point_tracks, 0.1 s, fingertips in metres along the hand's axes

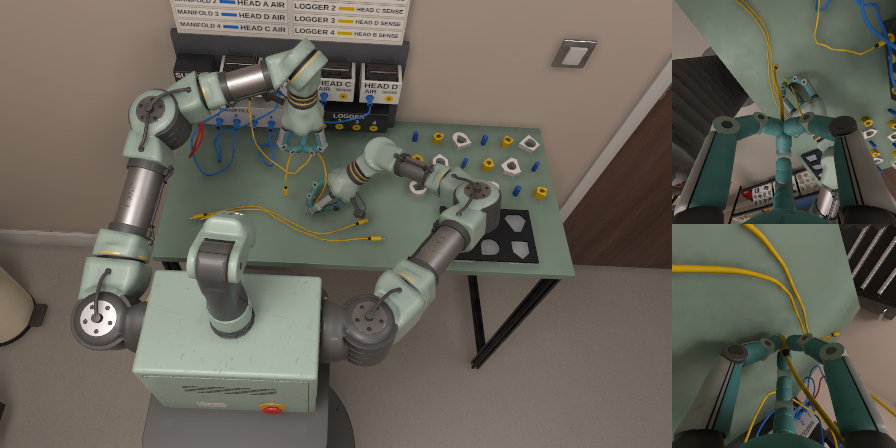R -59 -44 1373, -70 50 51, -71 -42 -56, 7, tips 0 -11 147, 10 6 146, -10 6 147. L -73 -167 1170, -5 53 85, 3 -85 53, 0, tips 0 8 133, 7 -5 134, -7 -4 134. Base. Camera 2035, 5 -53 -85
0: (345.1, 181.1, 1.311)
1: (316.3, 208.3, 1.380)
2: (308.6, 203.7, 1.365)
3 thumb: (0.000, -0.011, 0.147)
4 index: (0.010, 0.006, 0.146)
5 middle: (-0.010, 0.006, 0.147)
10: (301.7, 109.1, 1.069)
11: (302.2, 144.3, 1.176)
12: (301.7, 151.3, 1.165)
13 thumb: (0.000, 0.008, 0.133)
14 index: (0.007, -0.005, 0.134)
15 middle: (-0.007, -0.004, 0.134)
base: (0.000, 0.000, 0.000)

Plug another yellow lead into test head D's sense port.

0: (346.8, 178.2, 1.299)
1: (317.6, 204.1, 1.371)
2: (311.8, 201.1, 1.360)
3 thumb: (0.000, -0.003, 0.143)
4 index: (0.001, 0.001, 0.141)
5 middle: (0.001, 0.000, 0.140)
10: (294.4, 108.6, 1.072)
11: (298.2, 144.0, 1.179)
12: (297.9, 150.9, 1.168)
13 thumb: (0.000, 0.003, 0.130)
14 index: (0.000, 0.000, 0.129)
15 middle: (-0.001, 0.000, 0.129)
